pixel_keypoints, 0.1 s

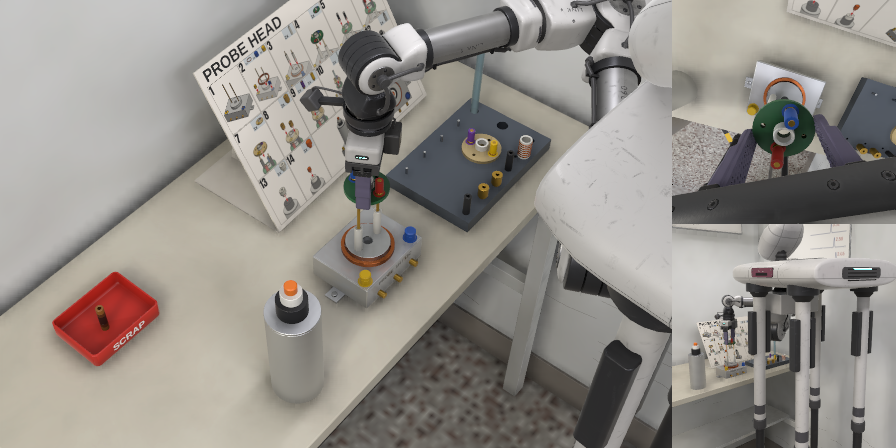R 46 -61 1463, 1 66 76, 17 -75 64, 66. Base. Camera 1258, -1 -65 -76

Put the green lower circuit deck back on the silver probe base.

R533346501528466502536407499
